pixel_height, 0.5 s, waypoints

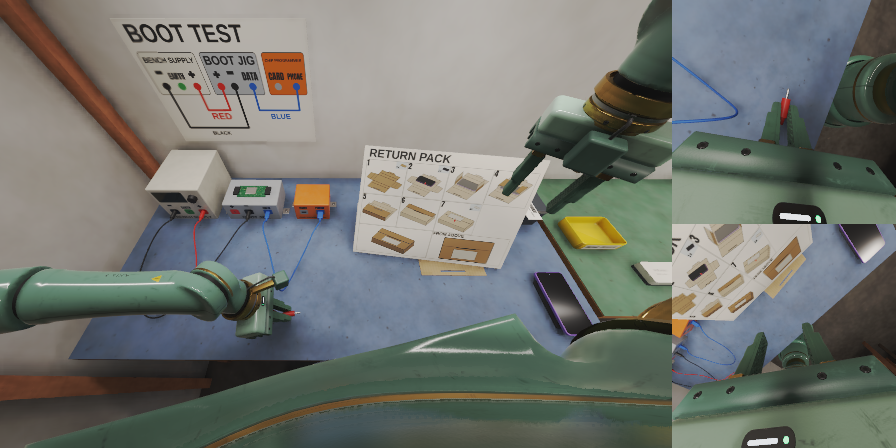R 292 248 225, -1 100 0, 82 1 -57, 50. L -117 538 126, 40 91 5, 12 0 -99, 11. Base. Head -13 55. Camera 601, 0 82 57, 100 0 0

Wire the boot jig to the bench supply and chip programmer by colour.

R532194353 L243294083500453500490 B500500500
